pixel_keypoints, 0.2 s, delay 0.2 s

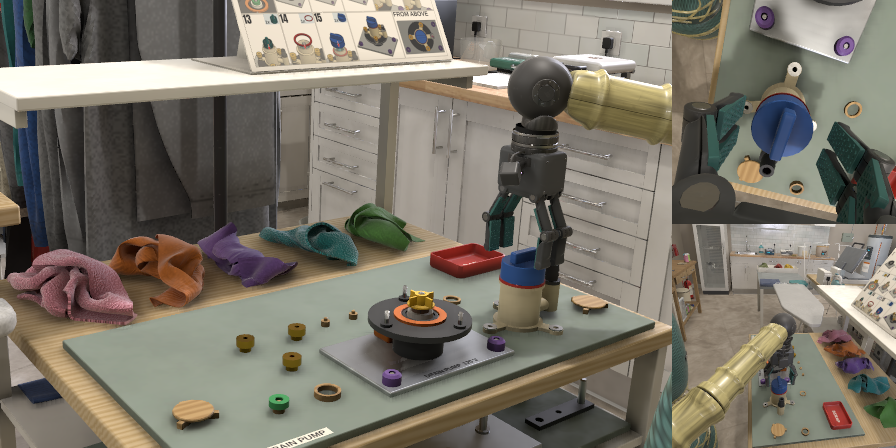R 269 36 1285, -4 95 30, -61 -26 75, 82. Camera 533, 3 -95 -30

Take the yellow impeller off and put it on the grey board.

R664396464685532474630512455
